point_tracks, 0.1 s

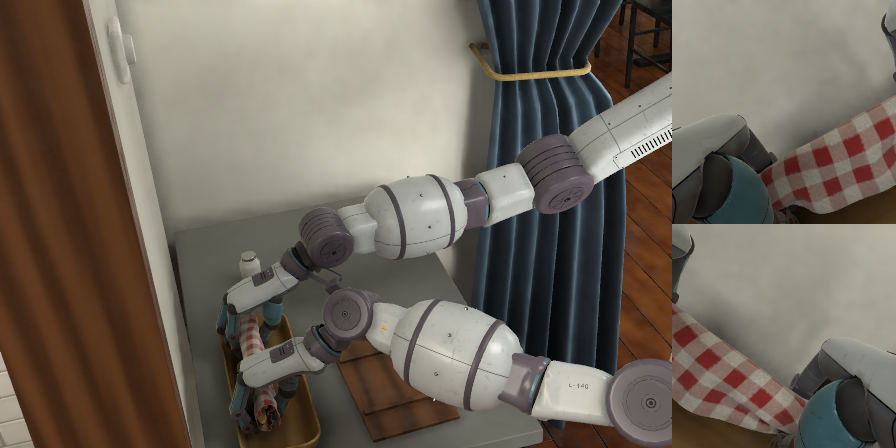R -162 222 1652, -17 87 46, -96 -4 -28, 1, tips 21 46 152, 30 68 154, 6 67 154. L -123 317 1487, -17 87 47, 96 4 28, 1, tips 21 -45 153, 30 -66 155, 6 -66 154. Base. Camera 1912, -9 -85 -52
0: (253.9, 290.3, 1.597)
1: (251.1, 345.7, 1.655)
2: (239.6, 345.7, 1.649)
3: (0.021, 0.046, 0.152)
4: (0.030, 0.068, 0.154)
5: (0.006, 0.067, 0.154)
10: (269.3, 358.6, 1.432)
11: (265.7, 417.3, 1.490)
12: (253.0, 417.6, 1.484)
13: (0.021, -0.045, 0.153)
14: (0.030, -0.066, 0.155)
15: (0.006, -0.066, 0.154)
base: (0.000, 0.000, 0.000)

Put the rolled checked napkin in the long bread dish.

0: (245.9, 290.2, 1.592)
1: (253.3, 344.6, 1.654)
2: (241.1, 346.0, 1.650)
3: (0.022, 0.044, 0.153)
4: (0.029, 0.066, 0.154)
10: (260.1, 357.6, 1.428)
11: (267.2, 415.2, 1.490)
12: (255.0, 416.9, 1.486)
13: (0.021, -0.046, 0.153)
14: (0.030, -0.064, 0.154)
